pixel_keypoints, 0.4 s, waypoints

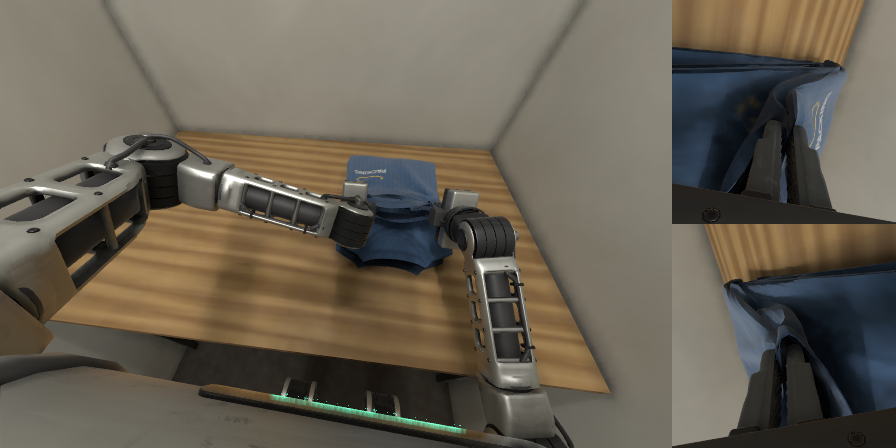R 245 -38 540, 10 -28 95, -7 95 29, 6. L 45 -56 557, 10 -28 96, 7 -96 -29, 7. Base. Head 8 52. Camera 528, 0 -61 -79

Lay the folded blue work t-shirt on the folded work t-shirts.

R621514509600487511599498506 L514500508517475510516486505 B500500500 E500500
